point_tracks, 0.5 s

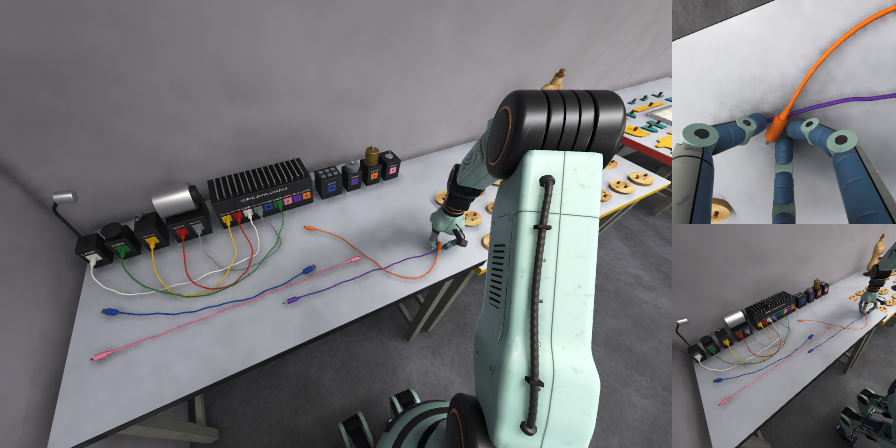R 321 61 832, 0 67 74, -92 -30 27, 18, tips 0 -27 147, 10 6 147, -10 6 147. Base. Camera 681, 0 -67 -75
0: (448.0, 216.2, 0.742)
1: (442.0, 244.0, 0.827)
2: (429.9, 240.2, 0.837)
3: (0.000, -0.027, 0.147)
4: (0.010, 0.006, 0.147)
5: (-0.010, 0.006, 0.147)
base: (0.000, 0.000, 0.000)

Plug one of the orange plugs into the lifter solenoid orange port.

0: (448.1, 216.5, 0.743)
1: (442.1, 244.2, 0.828)
2: (429.9, 240.5, 0.838)
5: (-0.011, 0.006, 0.147)
